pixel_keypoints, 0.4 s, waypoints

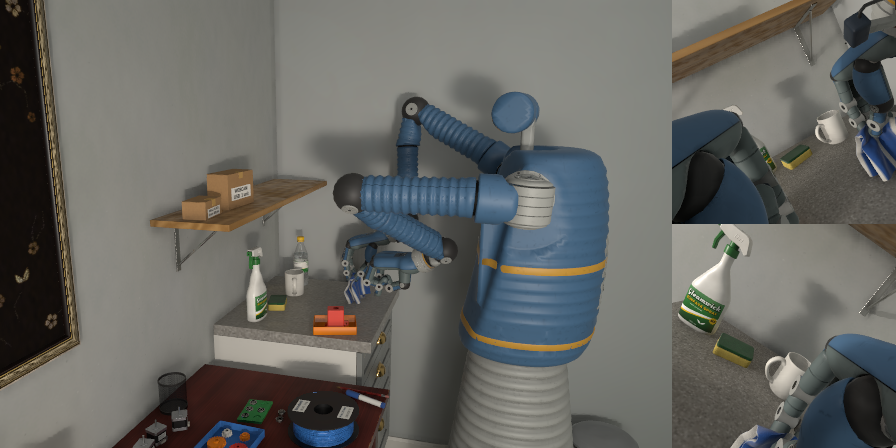R 72 206 2173, -23 94 27, -94 -29 20, 0, tips 28 67 195, 37 91 199, 7 85 197, -22 85 194. L 149 237 1906, -31 83 47, 84 47 -27, 0, tips 36 -69 129, 32 -76 198, 11 -70 120, -18 -65 107. Camera 1637, 0 -98 -21

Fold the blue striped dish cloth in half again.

R519539504514581504509578504t502517494i499486495m500498499r500501500 L553559500544601500539597500t500499499i499498501m500500500r500501501
